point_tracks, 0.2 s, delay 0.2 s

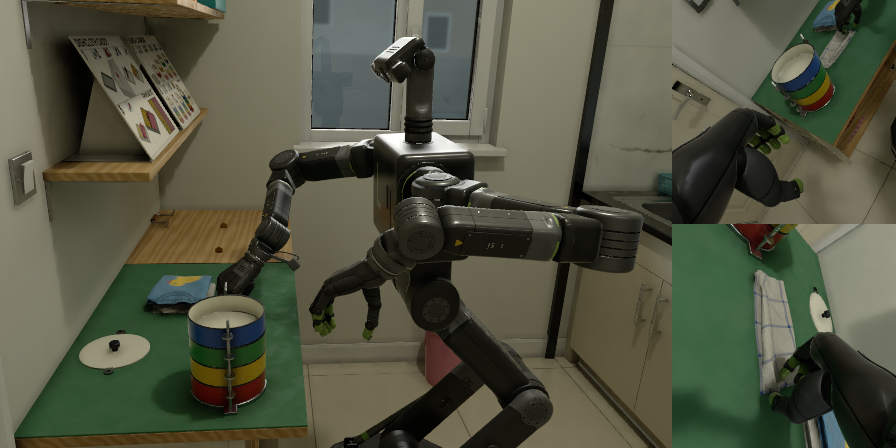R -266 222 1482, -28 84 47, -58 24 -78, 11, tips 15 28 124, 15 65 125, 7 43 75, -10 40 66, -22 40 59. L 21 170 950, -4 95 31, 92 15 -35, 50, tips 15 -15 125, 21 -79 126, 4 -80 125, -13 -79 122, -27 -82 109. Base. Camera 700, 3 -95 -31
0: (241.2, 271.8, 1.426)
1: (236.1, 306.9, 1.494)
2: (227.4, 311.2, 1.470)
3: (0.015, 0.028, 0.124)
4: (0.015, 0.065, 0.125)
5: (0.007, 0.043, 0.075)
6: (-0.010, 0.040, 0.066)
7: (-0.022, 0.040, 0.059)
10: (351.0, 258.6, 0.912)
11: (367.5, 330.7, 0.937)
12: (328.2, 321.6, 0.962)
13: (0.015, -0.015, 0.125)
14: (0.021, -0.079, 0.126)
15: (0.004, -0.080, 0.125)
16: (-0.013, -0.079, 0.122)
17: (-0.027, -0.082, 0.109)
base: (0.000, 0.000, 0.000)

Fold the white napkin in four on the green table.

0: (239.0, 261.3, 1.410)
1: (233.6, 297.3, 1.478)
2: (224.8, 301.6, 1.453)
3: (0.015, 0.027, 0.125)
7: (-0.021, 0.039, 0.060)
10: (350.9, 258.6, 0.912)
11: (367.5, 330.7, 0.938)
12: (328.1, 321.5, 0.962)
15: (0.004, -0.079, 0.125)
16: (-0.013, -0.080, 0.122)
17: (-0.027, -0.081, 0.109)
